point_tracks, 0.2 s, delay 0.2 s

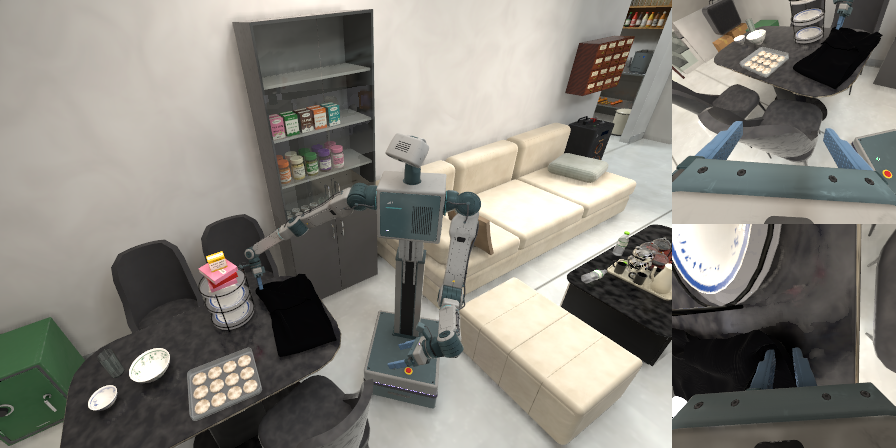R -445 372 2011, 21 97 10, -34 -3 94, 24. L 224 483 1246, -75 39 54, 47 -25 84, 110. Camera 2162, -8 -83 -55
0: (254.9, 266.4, 1.999)
1: (260.2, 286.6, 1.991)
2: (259.2, 285.1, 2.032)
10: (425.4, 348.3, 1.182)
11: (401.7, 344.8, 1.301)
12: (390.3, 365.5, 1.192)

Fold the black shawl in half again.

0: (254.3, 264.2, 2.002)
1: (259.6, 284.3, 1.994)
2: (258.7, 282.9, 2.036)
